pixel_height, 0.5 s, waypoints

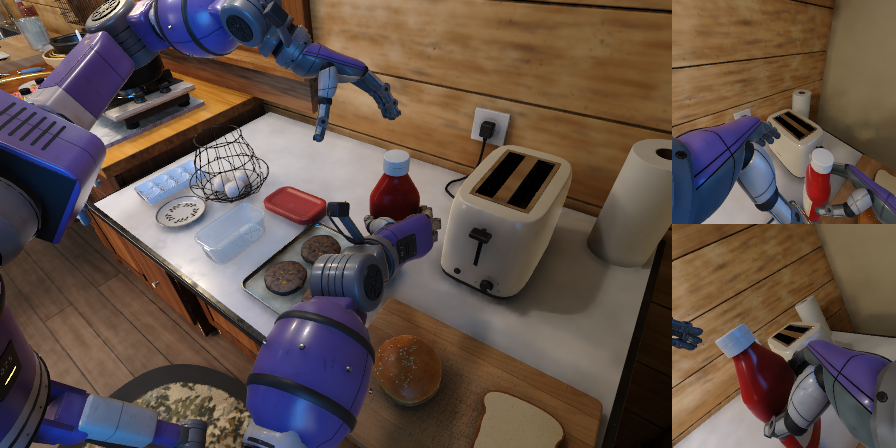R 69 416 491, -12 43 90, 99 -1 14, 69, tips 15 5 125, 20 90 125, 3 90 125, -13 86 121. L 16 280 559, 24 86 -45, -87 -1 -49, 96, tips 15 23 117, 21 -116 118, 4 -116 120, -12 -118 115. Camera 613, -5 65 76, 100 7 0

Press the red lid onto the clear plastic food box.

R438257194500513499485t504547489i500470497m501486498r500494500 L329149254513488511499t500497501i500500501m500501502r500503502
